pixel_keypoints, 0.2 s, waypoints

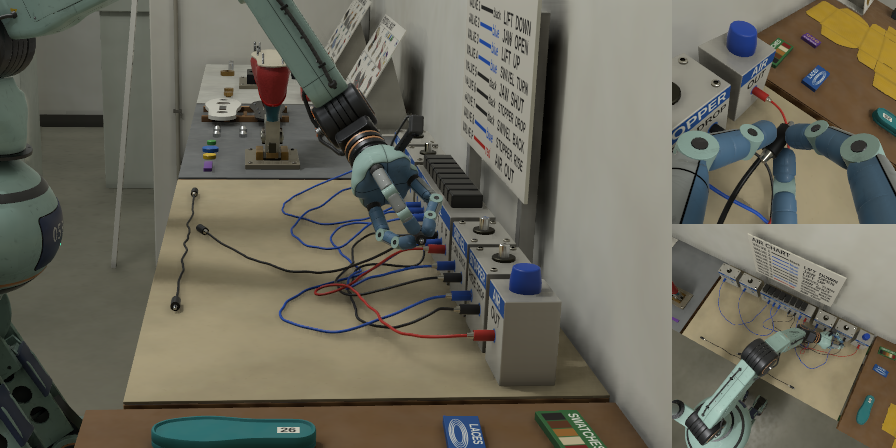R 104 8 1466, 36 66 -66, -93 22 -29, 11, tips 0 -15 146, 9 5 145, -13 8 146. Base. Camera 1344, 2 -96 -28

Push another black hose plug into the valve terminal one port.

R566429507615506506597516507t500502499i500500499m502497499 B500500500
